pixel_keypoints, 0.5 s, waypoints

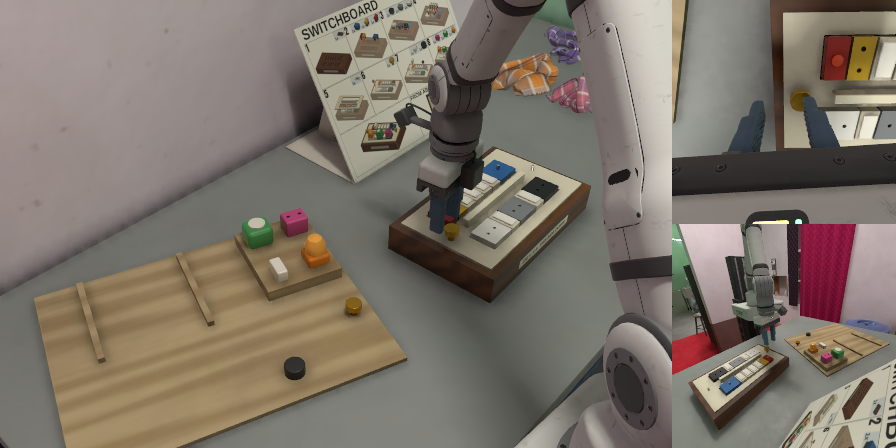R 167 -11 1101, 1 78 63, 60 -51 62, 37. Base. Camera 788, -1 -78 -62

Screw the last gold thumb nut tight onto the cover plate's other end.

R598400486593518480590480492 B500500500
